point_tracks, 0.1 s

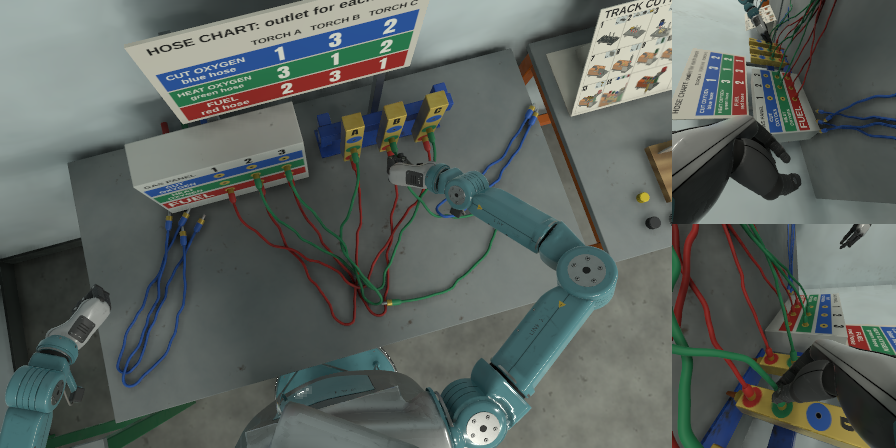R 148 -155 1183, -8 -55 83, -100 9 -3, 0, tips 13 41 126, 16 57 127, 7 45 62. L -498 150 1006, -45 -31 84, -71 69 -13, 10, tips 15 -29 124, 15 -64 126, 7 -43 74. Base. Camera 1274, 0 -19 -98
0: (407.6, 182.3, 1.084)
1: (401.7, 157.4, 1.184)
2: (393.4, 158.1, 1.183)
3: (0.013, 0.041, 0.126)
4: (0.016, 0.057, 0.127)
5: (0.007, 0.045, 0.062)
10: (90.4, 325.8, 0.905)
11: (82.0, 302.5, 1.004)
12: (93.6, 292.0, 1.008)
13: (0.015, -0.029, 0.124)
14: (0.015, -0.064, 0.126)
15: (0.007, -0.043, 0.074)
base: (0.000, 0.000, 0.000)

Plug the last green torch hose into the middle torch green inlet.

0: (407.6, 182.1, 1.084)
1: (401.7, 157.3, 1.184)
2: (393.3, 158.0, 1.183)
3: (0.017, 0.063, 0.118)
4: (0.021, 0.031, 0.116)
5: (0.007, 0.045, 0.064)
10: (90.4, 326.0, 0.905)
11: (81.9, 302.8, 1.004)
12: (93.6, 292.1, 1.008)
